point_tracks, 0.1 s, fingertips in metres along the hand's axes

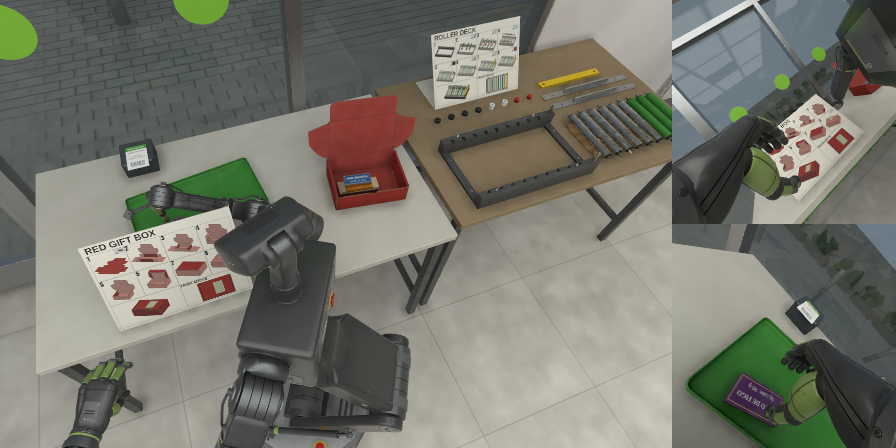R -588 -38 1484, -3 53 84, -59 -69 42, 66, tips 15 6 125, 21 88 126, 4 87 125, -12 88 122, -27 89 109. L -478 355 998, 0 -8 100, -4 100 8, 51, tips 15 -14 124, 21 -79 125, 4 -80 125, -12 -80 122, -28 -82 109. Base. Camera 1319, 2 -55 -83
0: (149.3, 190.4, 1.383)
1: (166.4, 220.4, 1.466)
2: (155.8, 203.1, 1.502)
3 thumb: (0.015, 0.006, 0.125)
4 index: (0.021, 0.088, 0.126)
5 middle: (0.004, 0.087, 0.125)
6 ring: (-0.012, 0.088, 0.122)
7 little: (-0.027, 0.089, 0.109)
10: (95.6, 405.1, 0.878)
11: (124.4, 394.2, 1.000)
12: (124.5, 364.1, 0.995)
13 thumb: (0.015, -0.014, 0.124)
14 index: (0.021, -0.079, 0.125)
15 middle: (0.004, -0.080, 0.125)
16 ring: (-0.012, -0.080, 0.122)
17 little: (-0.028, -0.082, 0.109)
base: (0.000, 0.000, 0.000)

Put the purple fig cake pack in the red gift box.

0: (150.0, 190.5, 1.385)
1: (166.9, 220.6, 1.468)
2: (156.2, 203.3, 1.504)
3 thumb: (0.015, 0.007, 0.125)
7 little: (-0.027, 0.090, 0.109)
10: (96.0, 404.8, 0.878)
11: (124.8, 394.0, 1.000)
12: (124.9, 363.9, 0.995)
